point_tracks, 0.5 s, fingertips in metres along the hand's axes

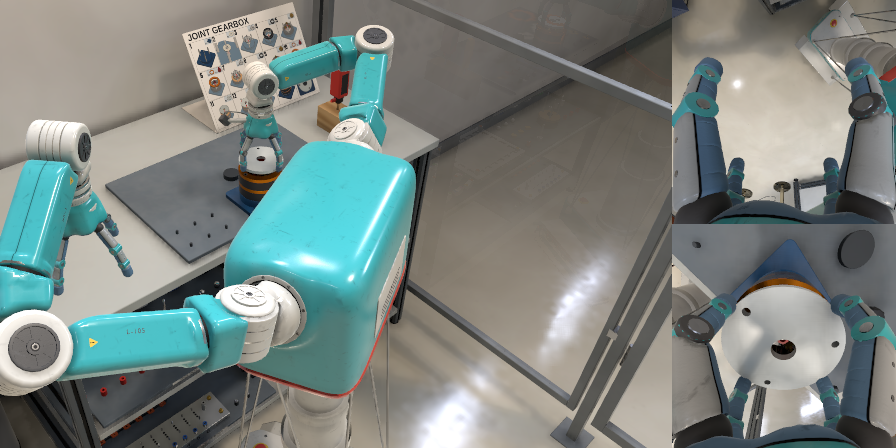R -189 -169 1671, -6 77 64, 64 -46 62, 107, tips 0 -61 124, 60 0 124, 0 59 124, -60 0 124. L -397 54 1058, -6 77 64, 33 -59 74, 126, tips 0 73 123, 73 0 123, 0 -73 123, -73 0 123. Base. Camera 1947, 6 -77 -64
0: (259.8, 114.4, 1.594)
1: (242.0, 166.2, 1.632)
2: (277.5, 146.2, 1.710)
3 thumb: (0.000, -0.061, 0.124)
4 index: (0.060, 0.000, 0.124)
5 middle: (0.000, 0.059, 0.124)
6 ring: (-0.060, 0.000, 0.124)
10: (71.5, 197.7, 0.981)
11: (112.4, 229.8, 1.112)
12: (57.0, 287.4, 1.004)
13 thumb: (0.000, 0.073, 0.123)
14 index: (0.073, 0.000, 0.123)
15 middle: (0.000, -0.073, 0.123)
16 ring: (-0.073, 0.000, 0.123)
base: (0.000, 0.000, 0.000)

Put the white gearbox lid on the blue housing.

0: (259.2, 116.3, 1.597)
1: (243.9, 166.7, 1.640)
2: (275.2, 148.8, 1.708)
3 thumb: (0.000, -0.053, 0.125)
4 index: (0.045, 0.000, 0.126)
5 middle: (0.000, 0.046, 0.126)
6 ring: (-0.045, 0.000, 0.126)
10: (71.8, 197.8, 0.981)
11: (112.6, 229.8, 1.112)
12: (57.2, 287.5, 1.004)
